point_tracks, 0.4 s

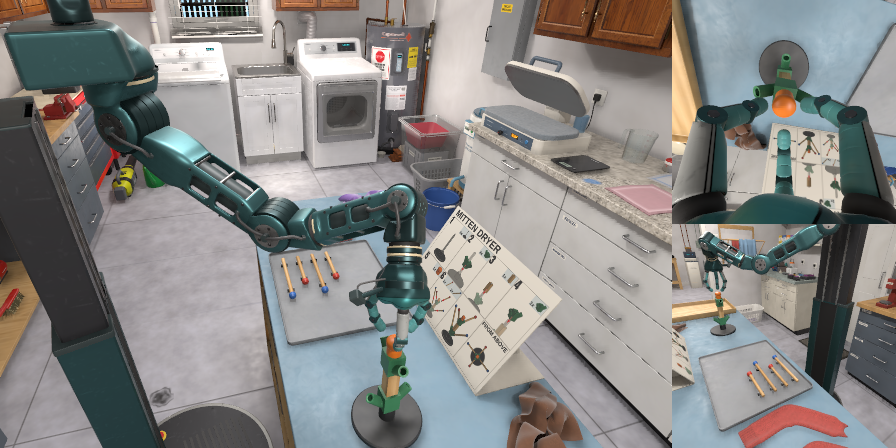R 114 201 760, -1 85 52, 5 -52 85, 45, tips 0 -30 152, 27 16 153, -27 15 152. Base. Camera 834, 1 -85 -52
0: (401.7, 280.5, 0.697)
1: (397.2, 343.8, 0.732)
2: (394.5, 317.9, 0.788)
3: (0.000, -0.030, 0.152)
4: (0.027, 0.016, 0.153)
5: (-0.027, 0.015, 0.152)
base: (0.000, 0.000, 0.000)

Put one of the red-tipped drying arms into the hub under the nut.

0: (401.9, 278.2, 0.695)
1: (397.2, 340.8, 0.732)
2: (394.6, 316.9, 0.783)
4: (0.020, 0.012, 0.153)
5: (-0.021, 0.013, 0.153)
